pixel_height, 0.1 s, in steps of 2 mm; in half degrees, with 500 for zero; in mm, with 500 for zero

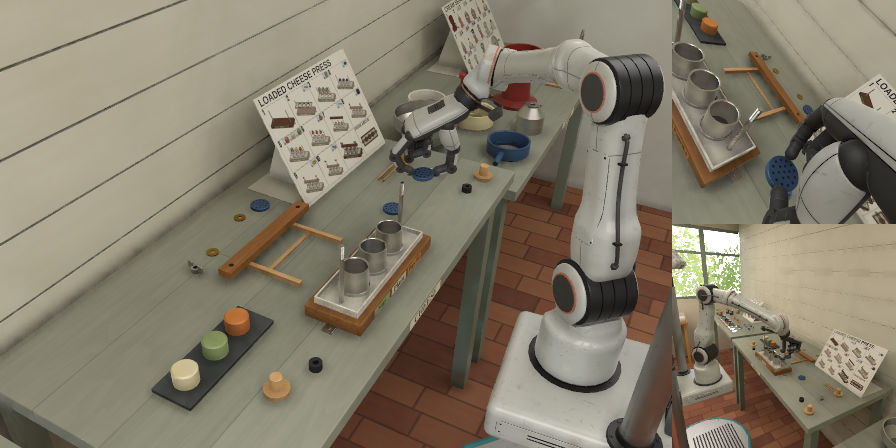R 201 783 1350, -3 100 1, -100 -3 1, 25, tips 24 35 155, 24 98 156, 9 64 89, -14 61 80, -31 59 73. Camera 1772, 0 56 83, 100 0 0

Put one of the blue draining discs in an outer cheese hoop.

R416163516498492500485t501504499i501495499m500500500r500500499l500501499
